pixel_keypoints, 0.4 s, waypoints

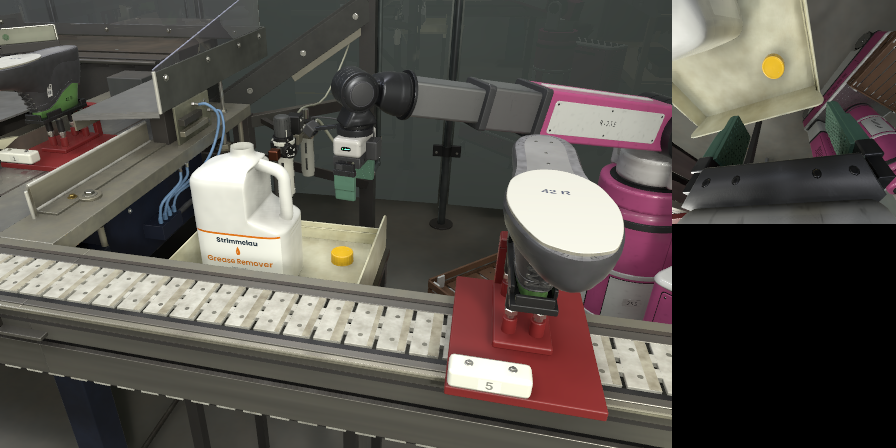R 38 -81 1063, 2 88 47, 38 -45 81, 94. Camera 1322, -2 -88 -47

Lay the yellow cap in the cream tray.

done
